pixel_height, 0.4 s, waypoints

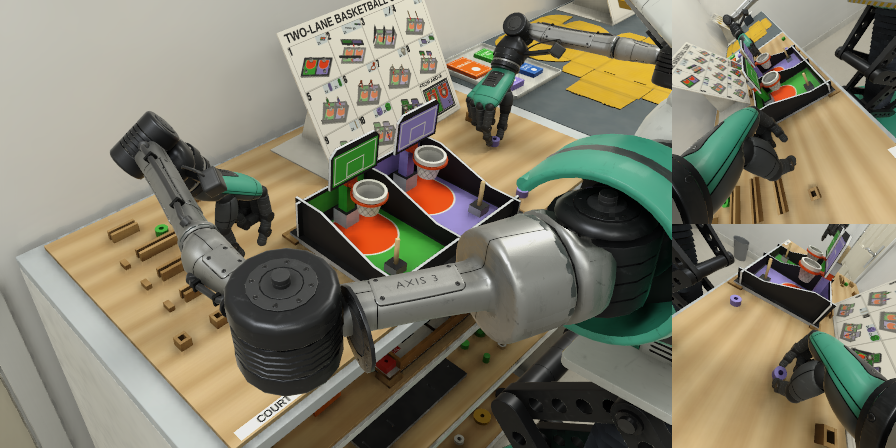R 331 677 1151, 12 98 -15, -75 0 -67, 9, tips 15 29 124, 15 64 126, 6 44 68, -10 41 61, -21 40 55. L -123 577 684, 10 99 -10, -70 0 -72, 14, tips 15 -27 124, 15 -68 125, 7 -44 74, -10 -41 66, -21 -39 59. Base. Camera 707, 0 62 78, 100 0 0

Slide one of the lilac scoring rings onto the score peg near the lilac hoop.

R494131044500500500491t500503500i500497500m500500501r500500501l500500500 L249243130500500500499t500500500i500500500m500501499r500500500l500500500 B500499500
